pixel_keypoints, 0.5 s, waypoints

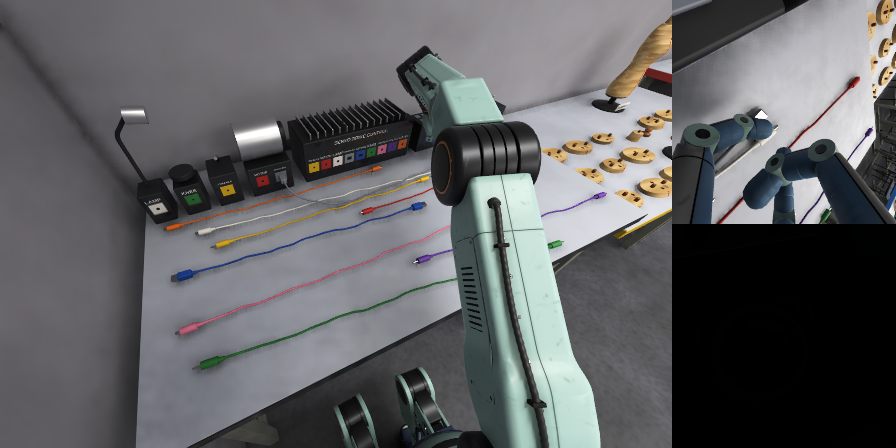R 335 -225 741, 61 44 66, 69 12 -72, 28, tips 0 -21 140, -18 -10 95, -21 12 147. Base. Camera 466, 0 -67 -75

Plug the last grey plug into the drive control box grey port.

R600337505606383509626380501t500499500i500500500m500500500
